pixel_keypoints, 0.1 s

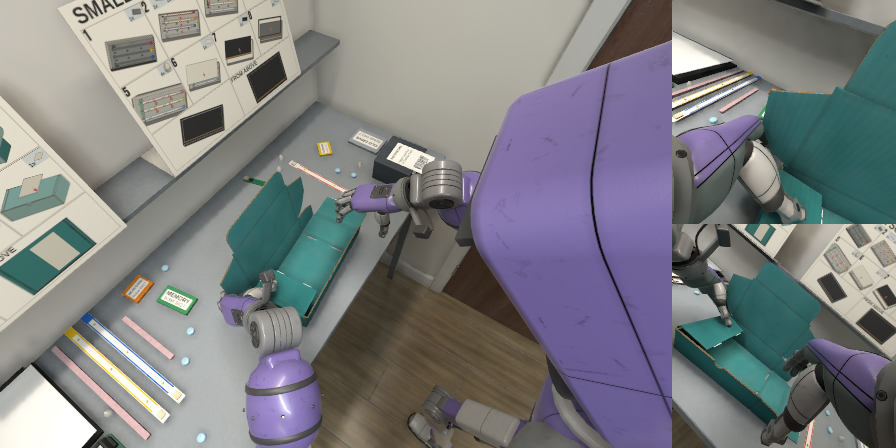R 56 1 763, -12 49 87, -93 -37 8, 84, tips 15 -3 125, 21 96 126, 4 96 125, -12 97 122. L -184 141 758, 9 -20 98, 97 -22 -13, 79, tips 14 3 124, 21 -91 125, 4 -91 125, -12 -91 121. Base. Camera 1620, 0 -56 -83

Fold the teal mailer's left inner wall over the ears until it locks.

R536454501546512501503487501t500500500i500499500m500500500r500500500 L399628497437588502400606497t500492500i500505500m500505500r500505500 B500500500
